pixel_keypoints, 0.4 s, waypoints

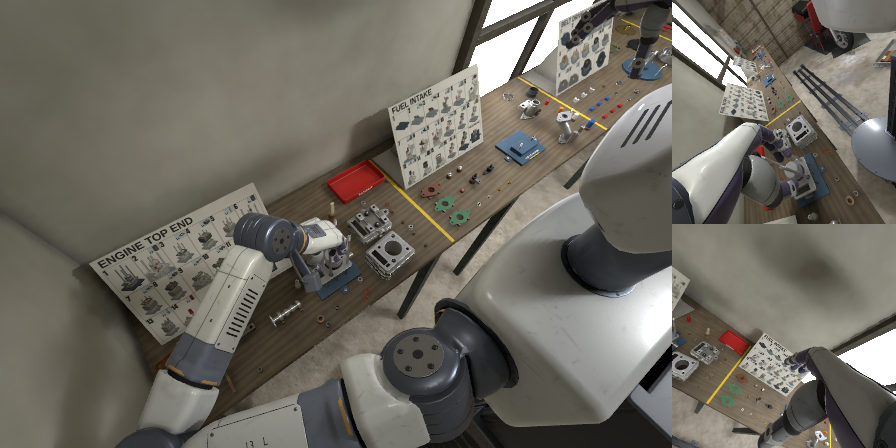R 468 -294 576, 0 54 84, -58 -69 44, 96, tips 15 -12 123, 21 106 124, 4 106 125, -13 107 122, -28 104 102. L -21 79 712, 0 54 84, -78 53 -33, 30, tips 15 -24 124, 24 -69 125, 7 -70 125, -10 -40 66, -21 -39 60. Base. Camera 950, 0 -54 -84

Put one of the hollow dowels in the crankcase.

R821135500797272500735226500 L498575688489613665507596661t500500500i500501500m500501500r500500500l501500500 B500500500
